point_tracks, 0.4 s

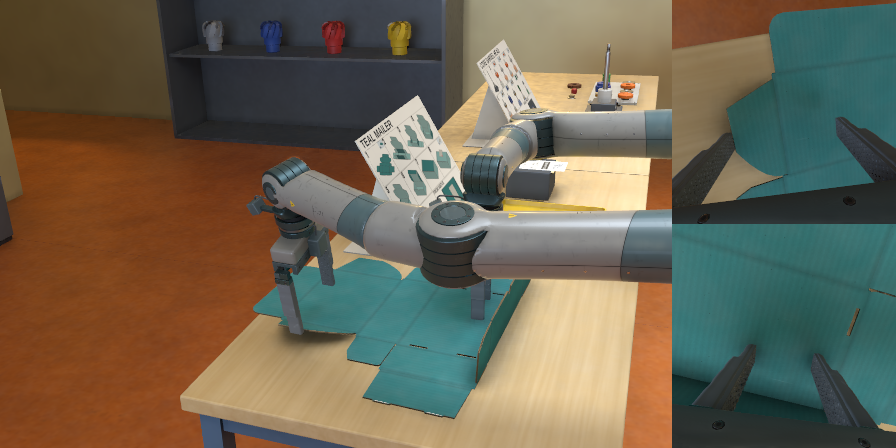R 276 150 1480, 5 92 38, 31 -38 87, 70. L -43 144 1433, 14 82 56, 40 -56 72, 128. Base. Camera 1511, -5 -92 -38
0: (481.5, 244.2, 1.434)
1: (476.4, 313.1, 1.441)
2: (483.5, 291.1, 1.519)
10: (301.0, 249.2, 1.366)
11: (327.9, 276.7, 1.487)
12: (294.0, 327.8, 1.379)
base: (0.000, 0.000, 0.000)

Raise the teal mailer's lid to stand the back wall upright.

0: (481.2, 250.2, 1.438)
1: (476.7, 319.0, 1.444)
2: (483.2, 296.7, 1.523)
10: (297.6, 246.5, 1.351)
11: (328.2, 262.2, 1.477)
12: (297.1, 322.4, 1.386)
base: (0.000, 0.000, -0.001)
